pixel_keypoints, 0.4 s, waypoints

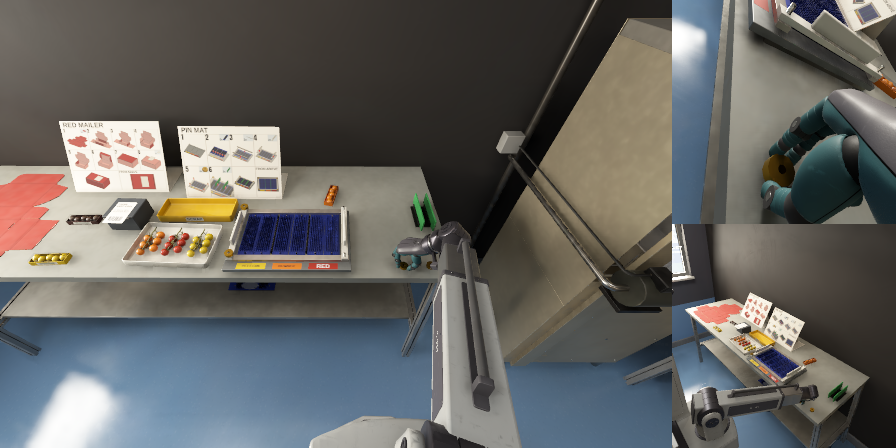R 237 144 1001, 0 70 72, -87 -36 35, 21, tips 15 28 121, 23 64 123, 7 65 122, -8 29 70, -16 29 62. Base. Head 1 46. Camera 832, 0 -70 -72

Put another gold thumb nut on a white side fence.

R574522487571559491564554486t501515495i499491498m500492497r500500499l501500504 B500500500 E500500
